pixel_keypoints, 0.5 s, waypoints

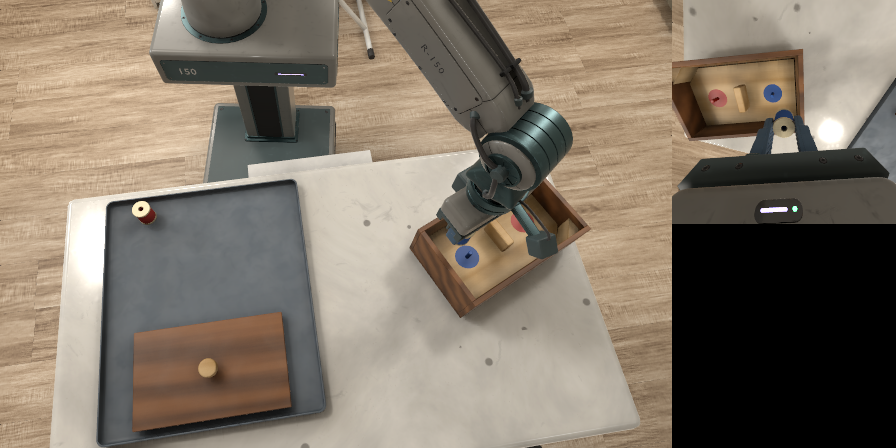R 187 7 680, -2 38 92, -85 49 -21, 29. Camera 772, 1 -38 -92

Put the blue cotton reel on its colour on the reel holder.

R675466518651513511641523520
